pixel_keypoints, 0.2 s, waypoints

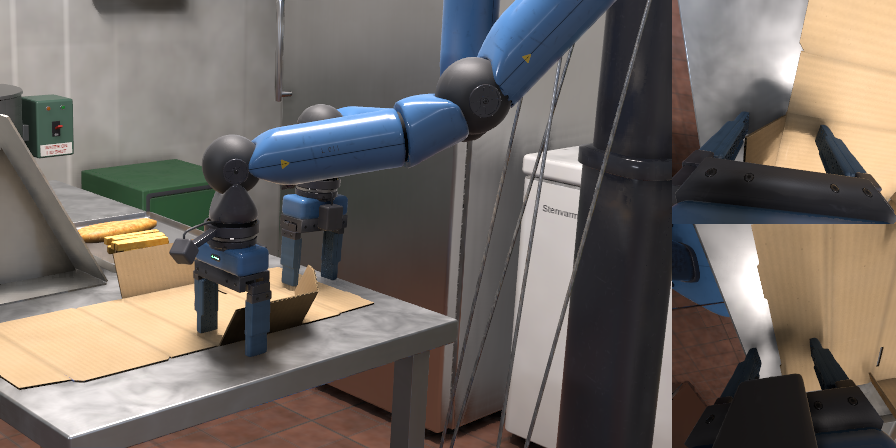R -40 76 1718, -8 97 21, -72 9 -69, 70. L -136 142 1449, -3 96 27, -68 -22 70, 93. Base. Camera 512, 4 -97 -25

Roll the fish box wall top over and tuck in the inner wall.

R467464494482574493440584495 L394544504369659504425695501 B500500500
